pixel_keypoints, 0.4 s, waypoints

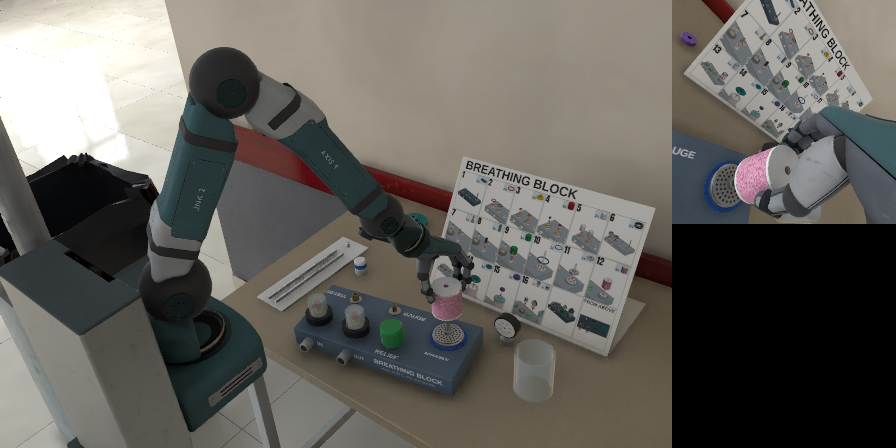R 208 123 1289, 21 89 40, 84 -37 39, 50, tips 16 13 124, 21 77 125, 5 78 125. Base. Camera 996, -12 -83 -54

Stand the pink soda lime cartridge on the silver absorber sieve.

R598519505596611507619593502t501514498i499491499m500495499
